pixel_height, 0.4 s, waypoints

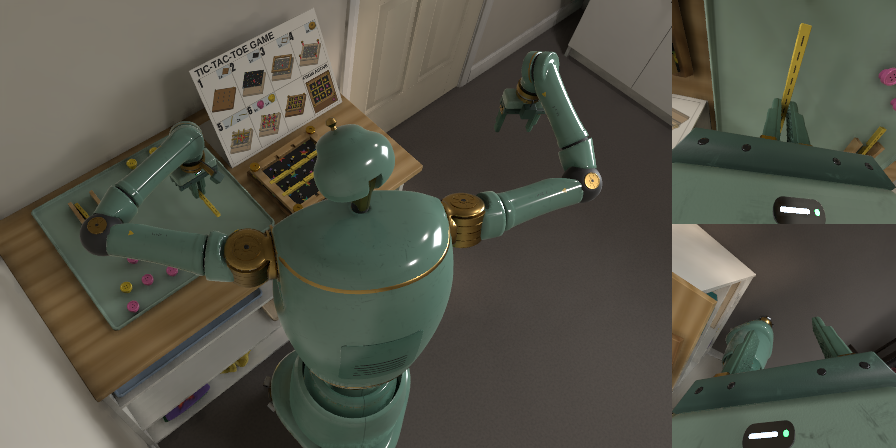R 538 1183 1056, 0 100 0, 100 0 6, 75. L -292 1299 895, -1 100 0, -75 -1 -66, 9. Base. Camera 1386, 5 85 53, 100 -5 0

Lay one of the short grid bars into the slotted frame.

R512125204500500500500 L254173091500499499497 B500500500
